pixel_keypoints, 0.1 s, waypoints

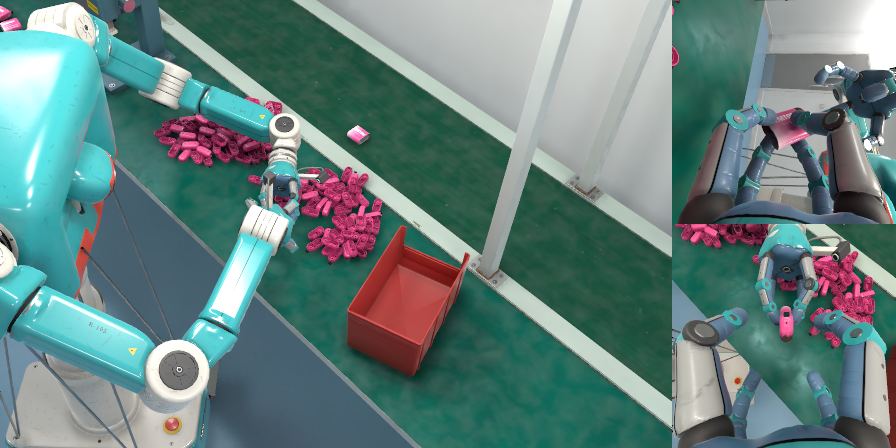R -120 2 1567, 0 -4 100, 69 72 3, 84, tips 0 -52 123, 46 0 123, 0 45 123, -46 0 123. L -118 -9 1655, -4 87 -50, 72 -32 -61, 21, tips 0 18 122, 19 0 123, 0 -16 123, -17 0 123. Camera 1376, 3 -63 -77

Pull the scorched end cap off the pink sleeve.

R433504500423478500451522500t500511500i484500500m500484500r516500500 L446418500446489503437495498t500472481i462500470m500537469r536500471
